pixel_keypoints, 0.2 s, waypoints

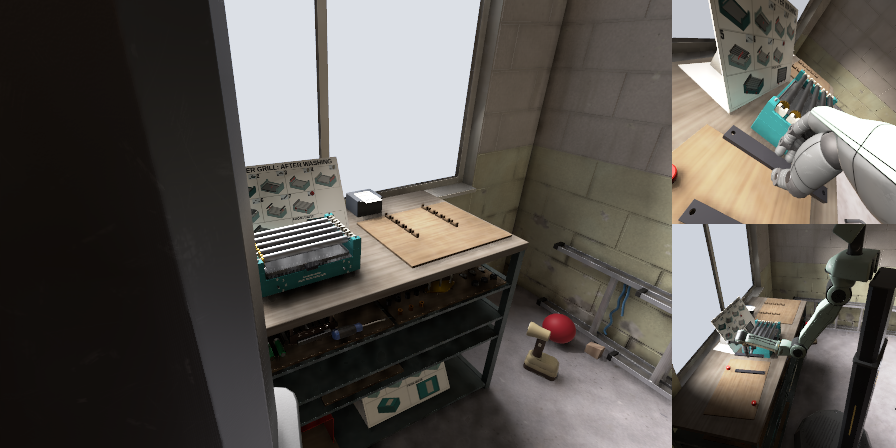R -345 96 1014, 0 89 45, 87 -23 44, 19, tips 20 37 148, 30 75 150, 8 76 149, -14 51 67. Base. Camera 633, -1 -90 -44

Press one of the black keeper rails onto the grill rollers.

R374477487376536490385533484t501513496i499493498m500494498r500500500 B500500500
